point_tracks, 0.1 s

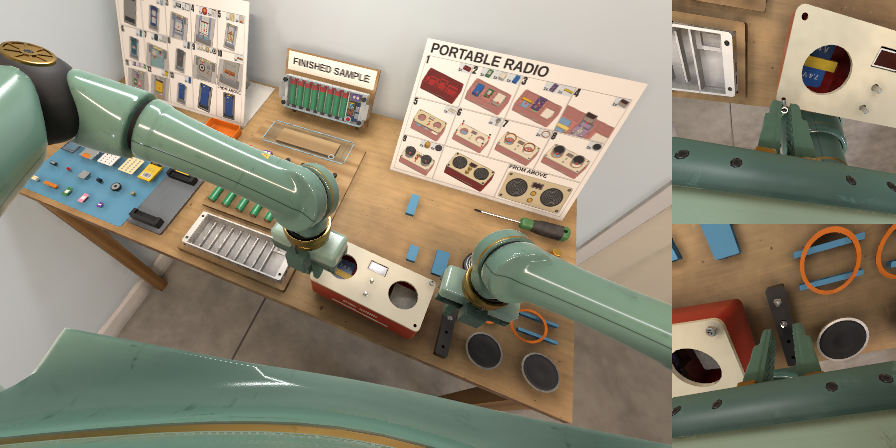R 219 161 582, -1 52 85, 92 34 -20, 21. L -41 81 580, 1 56 83, 89 38 -26, 8. Base. Camera 638, 0 -53 -85
0: (481.7, 288.9, 0.480)
1: (444.5, 307.3, 0.586)
2: (466.6, 316.1, 0.578)
10: (307.5, 232.4, 0.481)
11: (319.3, 271.0, 0.577)
12: (306.1, 264.6, 0.584)
base: (0.000, 0.000, 0.000)

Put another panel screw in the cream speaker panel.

0: (481.8, 288.9, 0.480)
1: (444.5, 307.2, 0.586)
2: (466.7, 316.1, 0.578)
10: (307.1, 233.3, 0.485)
11: (317.1, 270.9, 0.582)
12: (307.6, 266.3, 0.587)
